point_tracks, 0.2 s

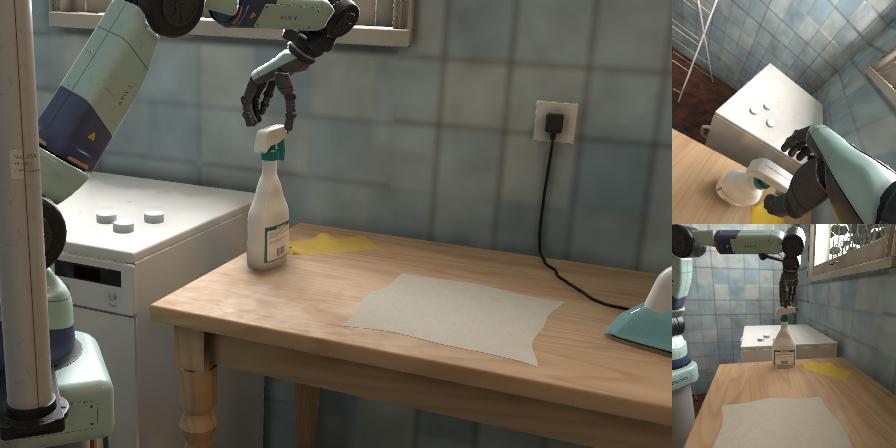R -124 -193 1511, -4 97 26, -90 -15 41, 65, tips 15 7 125, 21 87 125, 4 87 125, -12 88 122, -28 90 109. Camera 489, 4 -97 -26
0: (270.2, 54.9, 1.481)
1: (288.5, 122.4, 1.494)
2: (249.3, 118.0, 1.528)
3: (0.015, 0.007, 0.125)
4: (0.021, 0.087, 0.125)
5: (0.004, 0.087, 0.125)
6: (-0.012, 0.088, 0.122)
7: (-0.028, 0.090, 0.109)

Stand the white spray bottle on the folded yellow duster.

0: (269.7, 75.3, 1.490)
1: (288.0, 142.2, 1.503)
2: (248.9, 137.3, 1.538)
3: (0.015, 0.008, 0.125)
